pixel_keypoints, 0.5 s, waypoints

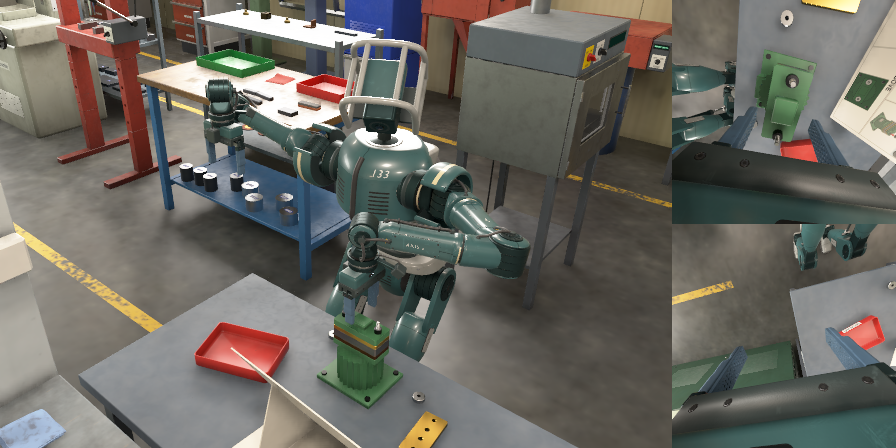R -303 -165 1697, 0 87 50, 76 33 -57, 110. L 57 193 1392, -1 86 50, -64 38 -67, 72. Base. Camera 1867, 0 -87 -50

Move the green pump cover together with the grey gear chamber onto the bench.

R386348500 L526599526511676525536648524 B500500500
